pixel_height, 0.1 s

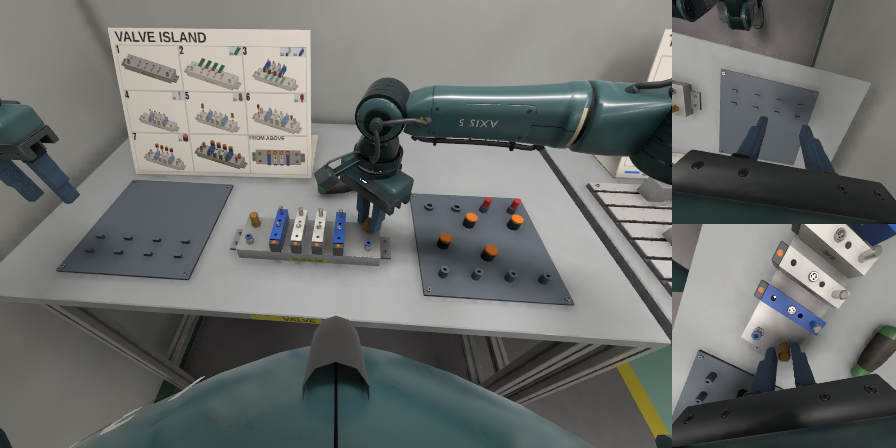R 60 382 350, 0 100 0, -66 0 75, 21. L -409 274 307, 0 100 1, -100 0 7, 45. Base. Head 0 48. Camera 429, 0 74 67, 100 0 0

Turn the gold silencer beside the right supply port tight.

R368220047500445500500 B500500500
